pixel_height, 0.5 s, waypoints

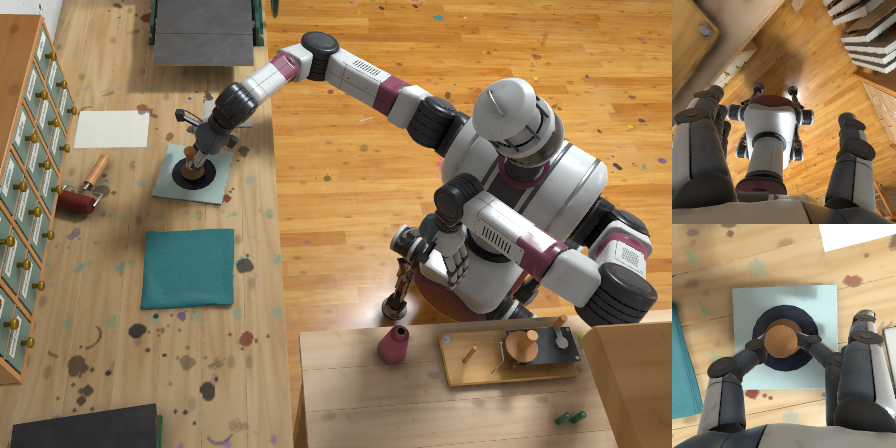R -238 1123 920, -50 87 3, 5 0 100, 16, tips 0 -19 144, 23 84 143, 0 15 146, -23 78 145. L 319 1083 646, 0 100 0, -78 0 62, 126, tips 0 76 145, 23 -74 147, 0 -74 147, -23 -74 147. Camera 1189, 8 83 55, 99 -10 0

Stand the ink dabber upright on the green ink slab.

R192157065500500500504t500497500i500502499m500502500r500500500 L429258105
